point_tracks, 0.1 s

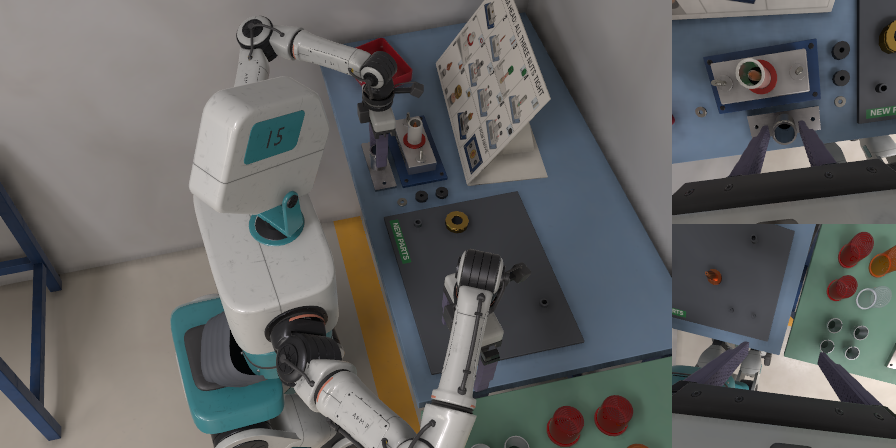R 228 224 1376, 4 59 81, 32 76 -57, 128. L 100 -170 1832, 4 59 81, 20 79 -59, 54. Base. Camera 1425, -4 -59 -81
0: (470.3, 316.0, 1.279)
1: (447.2, 314.9, 1.419)
2: (481.4, 386.0, 1.334)
10: (377.5, 115.4, 1.735)
11: (380.9, 162.7, 1.810)
12: (373.6, 139.8, 1.853)
base: (0.000, 0.000, 0.000)

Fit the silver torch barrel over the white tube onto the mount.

0: (470.1, 316.1, 1.279)
1: (446.9, 315.0, 1.418)
2: (481.2, 386.1, 1.334)
10: (377.6, 119.1, 1.743)
11: (381.2, 166.0, 1.818)
12: (373.8, 143.1, 1.862)
